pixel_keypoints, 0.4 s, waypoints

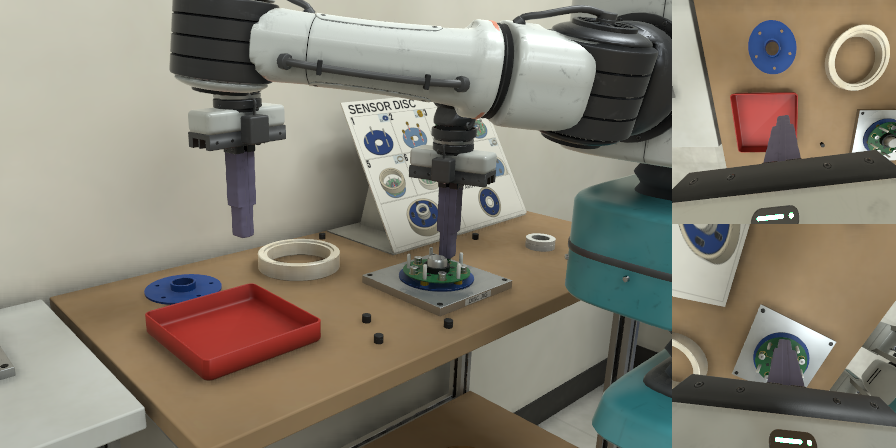R 184 42 1067, 0 96 29, 84 16 -52, 0. L -130 5 902, 0 96 29, 68 -21 70, 0. Base. Camera 1236, 0 -96 -29

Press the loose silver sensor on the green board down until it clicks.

R614422498605527498616530498 L408382523423501533399513511 B500500500
